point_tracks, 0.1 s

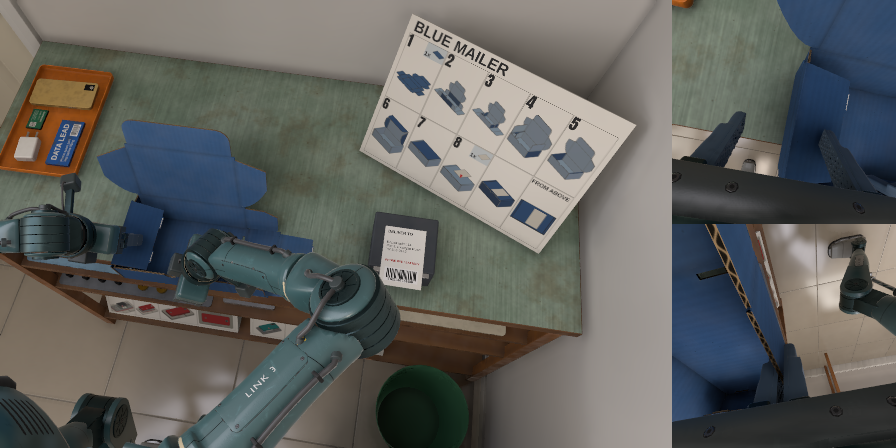R -278 107 986, -43 29 85, -14 91 -39, 3. L -408 22 975, 5 3 100, 99 15 -6, 80. Base. Camera 984, 1 -40 -92
0: (199.0, 265.9, 0.884)
1: (186.6, 274.7, 0.991)
2: (183.6, 286.3, 0.982)
10: (77.1, 234.3, 0.856)
11: (138.7, 239.0, 0.973)
12: (86.1, 230.9, 0.978)
base: (0.000, 0.000, 0.000)

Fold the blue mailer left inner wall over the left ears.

0: (199.3, 265.9, 0.885)
1: (186.7, 275.6, 0.991)
2: (184.0, 285.9, 0.983)
10: (73.1, 235.0, 0.860)
11: (138.9, 237.5, 0.973)
12: (85.7, 225.2, 0.984)
